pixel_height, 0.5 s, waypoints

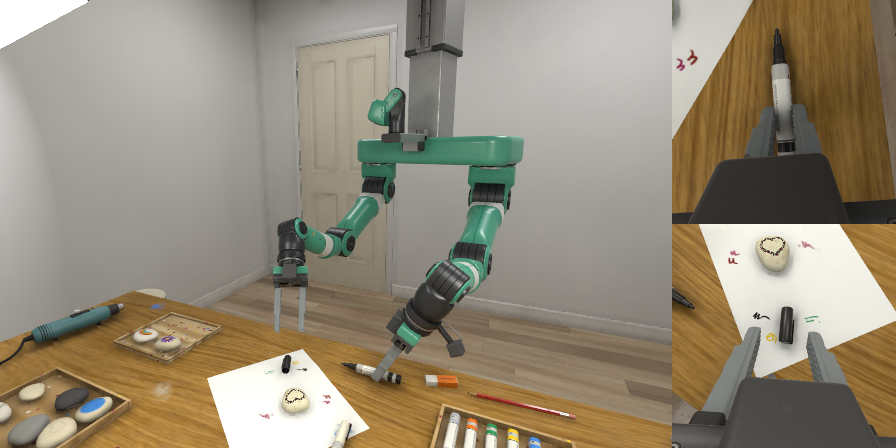R -110 393 731, 2 73 -68, -100 0 -4, 42. L 83 449 644, -46 87 20, 44 3 90, 15. Base. Camera 468, 0 22 98, 100 1 0

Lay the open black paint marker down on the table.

L379372016500500500485
